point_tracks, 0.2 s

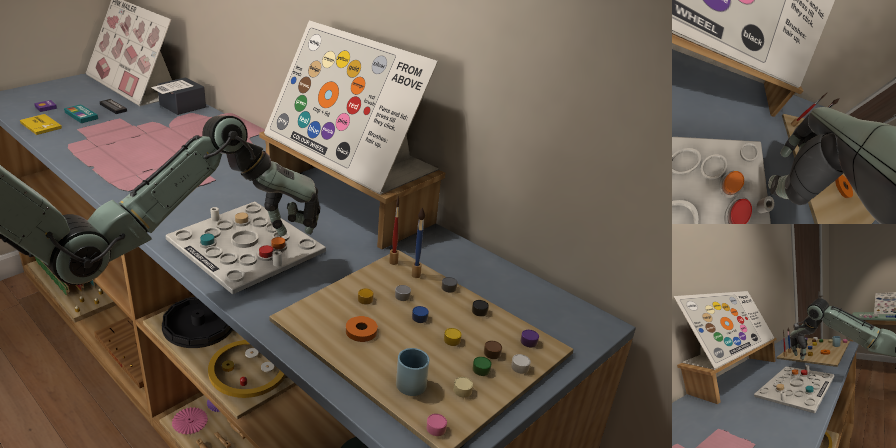R -85 8 1426, 2 86 52, 99 -7 8, 21, tips 20 28 148, 20 84 150, 8 53 83, -13 50 73. Base. Camera 831, 2 -86 -51
0: (291.5, 176.0, 1.363)
1: (284.9, 227.5, 1.424)
2: (304.4, 226.0, 1.427)
3: (0.020, 0.028, 0.148)
4: (0.020, 0.084, 0.150)
5: (0.008, 0.053, 0.083)
6: (-0.013, 0.050, 0.073)
base: (0.000, 0.000, 0.000)

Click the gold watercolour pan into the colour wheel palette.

0: (311.8, 181.8, 1.322)
1: (304.0, 234.9, 1.381)
2: (324.1, 232.6, 1.387)
5: (0.008, 0.052, 0.088)
6: (-0.013, 0.049, 0.079)
